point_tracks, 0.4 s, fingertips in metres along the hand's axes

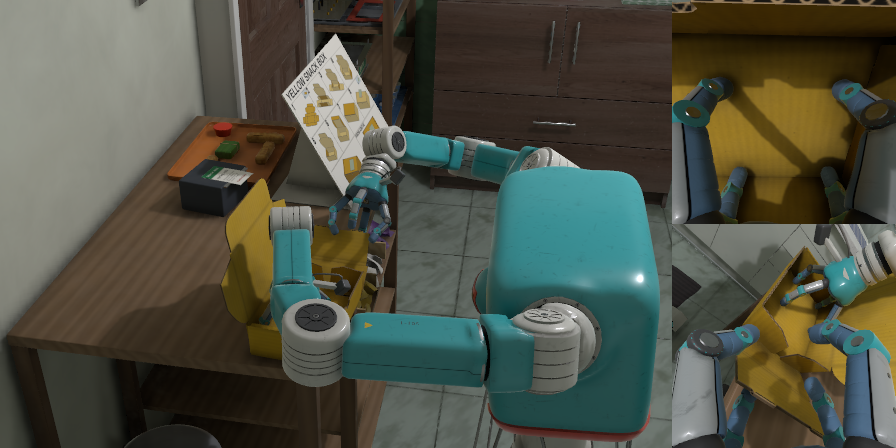R 35 17 1656, -30 84 -45, -95 -20 24, 60, tips 0 -37 124, 37 0 123, 0 37 123, -39 0 123. L -71 188 1537, 1 86 51, 49 44 -75, 108, tips 0 59 123, 62 0 123, 0 -62 123, -62 0 124. Base. Camera 953, -2 -86 -51
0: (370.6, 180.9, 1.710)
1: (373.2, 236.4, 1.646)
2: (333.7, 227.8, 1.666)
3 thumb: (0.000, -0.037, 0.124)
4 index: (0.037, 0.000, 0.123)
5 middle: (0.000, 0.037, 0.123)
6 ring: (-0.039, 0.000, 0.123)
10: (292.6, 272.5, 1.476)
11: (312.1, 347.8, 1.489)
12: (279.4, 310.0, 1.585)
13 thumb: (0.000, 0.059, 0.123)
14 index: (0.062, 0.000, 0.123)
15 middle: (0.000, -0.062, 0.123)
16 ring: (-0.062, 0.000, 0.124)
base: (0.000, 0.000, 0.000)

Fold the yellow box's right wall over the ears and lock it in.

0: (359.3, 179.9, 1.629)
1: (361.6, 238.2, 1.565)
2: (320.2, 229.2, 1.584)
3 thumb: (0.000, -0.037, 0.123)
5 middle: (0.000, 0.036, 0.123)
6 ring: (-0.036, 0.000, 0.124)
10: (292.1, 278.6, 1.481)
11: (311.7, 352.8, 1.496)
12: (279.8, 315.8, 1.590)
13 thumb: (0.000, 0.056, 0.124)
14 index: (0.054, 0.000, 0.125)
16 ring: (-0.052, 0.000, 0.126)
